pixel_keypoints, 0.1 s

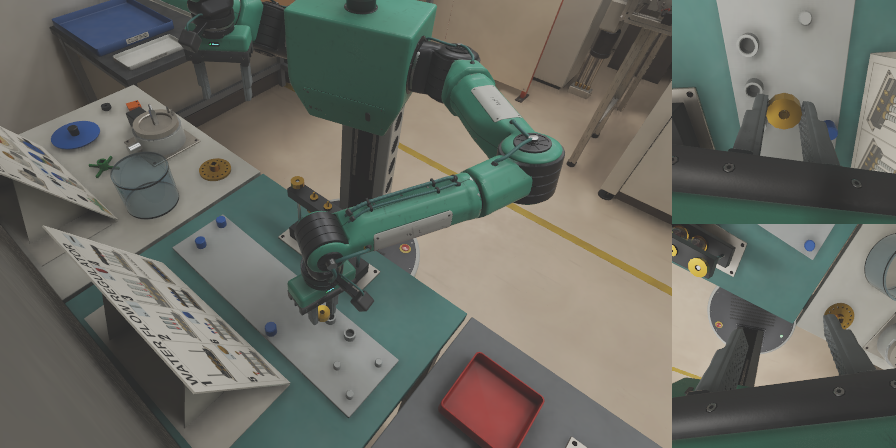R -209 -253 830, -2 66 75, -100 -5 1, 69. L -26 165 810, -2 67 75, -82 41 -39, 29. Camera 826, 2 -66 -75

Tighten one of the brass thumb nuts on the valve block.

R402248527427333530394337519 L497529497491591506500584491
